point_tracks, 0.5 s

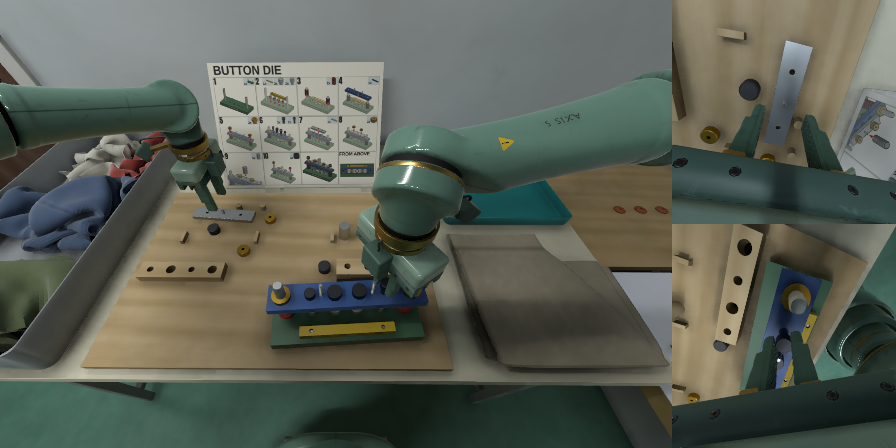R 77 88 400, 0 64 77, 55 65 -53, 16. L -274 -60 599, 0 64 77, 9 -76 64, 42. Base. Head 0 50. Camera 498, 0 -64 -77
0: (400.7, 233.2, 0.308)
1: (378.0, 272.1, 0.410)
2: (393.6, 290.4, 0.391)
10: (193.3, 152.2, 0.507)
11: (220.1, 187.6, 0.619)
12: (209.6, 206.7, 0.580)
base: (0.000, 0.000, 0.000)
head: (-0.002, 0.874)

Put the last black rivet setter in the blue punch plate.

0: (397.3, 242.8, 0.322)
1: (379.5, 282.2, 0.420)
2: (387.7, 292.0, 0.409)
10: (202.4, 170.8, 0.542)
11: (226.2, 201.1, 0.654)
12: (216.7, 220.0, 0.615)
head: (-0.003, 0.874)
